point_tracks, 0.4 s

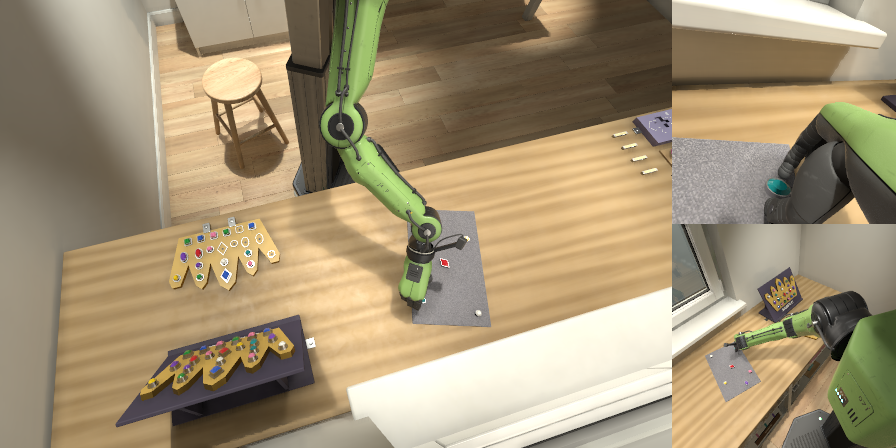R 219 191 862, 26 53 81, -45 81 -38, 12, tips 16 28 124, 16 66 125, 6 43 74, -10 40 66. Base. Camera 882, 0 -42 -91
0: (416.8, 278.8, 0.765)
1: (421.9, 291.6, 0.868)
2: (417.6, 302.6, 0.856)
3: (0.016, 0.028, 0.124)
4: (0.016, 0.066, 0.125)
5: (0.006, 0.043, 0.074)
6: (-0.010, 0.040, 0.066)
base: (0.000, 0.000, 0.000)

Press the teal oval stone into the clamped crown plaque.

0: (416.9, 279.1, 0.765)
1: (421.4, 293.0, 0.867)
2: (418.1, 301.4, 0.857)
3: (0.015, 0.033, 0.123)
4: (0.016, 0.062, 0.124)
5: (0.006, 0.043, 0.071)
6: (-0.010, 0.040, 0.063)
